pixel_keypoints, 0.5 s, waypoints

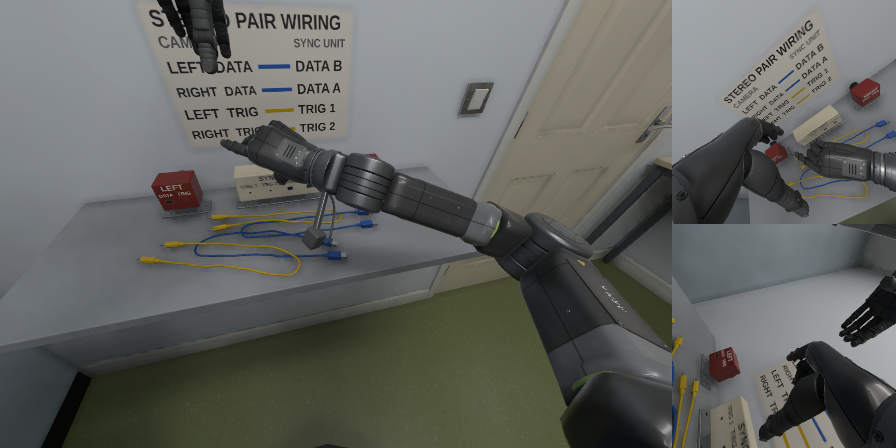R -148 -112 447, -56 -10 82, -71 -46 -53, 72, tips 15 -12 123, 15 106 124, 6 44 74, -10 40 66, -21 39 60. L -144 -203 288, -3 76 65, 25 64 -73, 96, tips 15 12 123, 21 -106 124, 4 -106 125, -13 -107 122, -28 -104 102. Base. Camera 396, 2 -76 -65

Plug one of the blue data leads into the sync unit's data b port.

R406424652436500550407467708t500500500i500500500m500500500r500500500l500500500 L337081499 B500500500
